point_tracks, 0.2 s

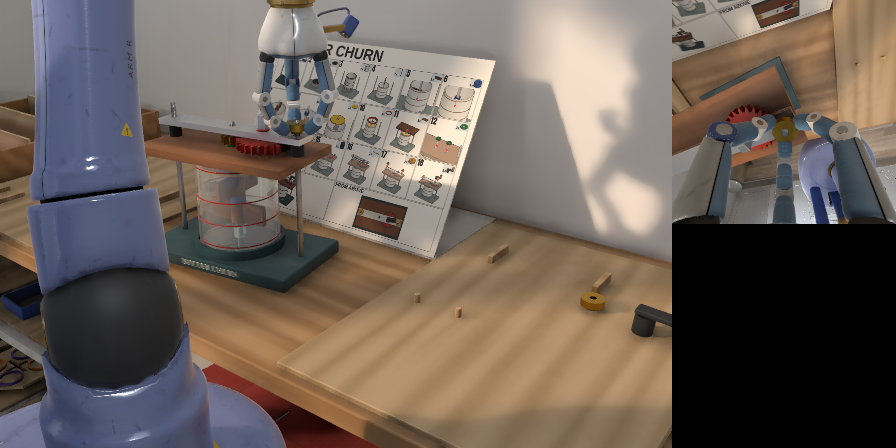R -53 -133 976, 1 92 39, 10 39 -92, 23, tips 0 -19 146, 18 10 146, -16 10 146. Base. Camera 475, -1 -92 -39
0: (291.1, 28.1, 0.929)
1: (293.6, 117.3, 0.996)
2: (295.3, 126.0, 0.957)
3: (0.000, -0.019, 0.146)
4: (0.018, 0.010, 0.146)
5: (-0.016, 0.010, 0.146)
base: (0.000, 0.000, 0.000)

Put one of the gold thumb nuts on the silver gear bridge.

0: (291.0, 28.4, 0.928)
1: (294.5, 119.1, 0.988)
2: (294.1, 124.9, 0.962)
3: (0.001, -0.007, 0.140)
4: (0.000, 0.001, 0.136)
5: (-0.001, 0.004, 0.138)
